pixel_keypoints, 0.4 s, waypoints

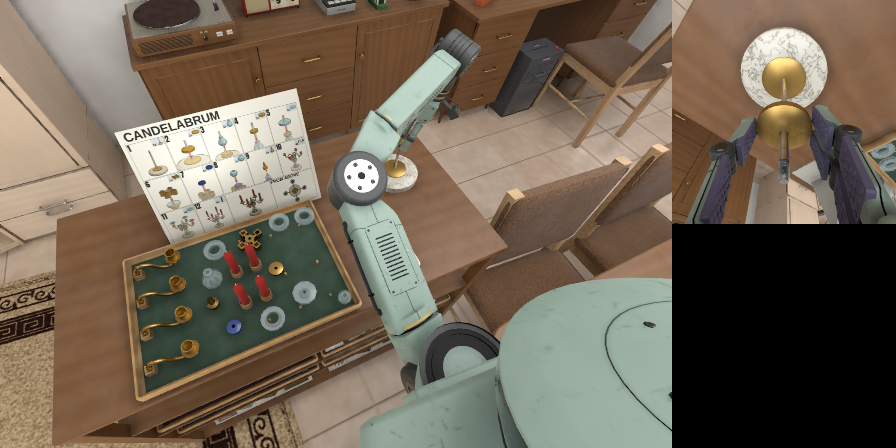R 182 -238 885, -27 45 85, -34 78 -52, 53. Base. Camera 763, 2 -55 -83

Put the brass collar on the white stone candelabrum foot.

R591344548566374536561396542 B500500500
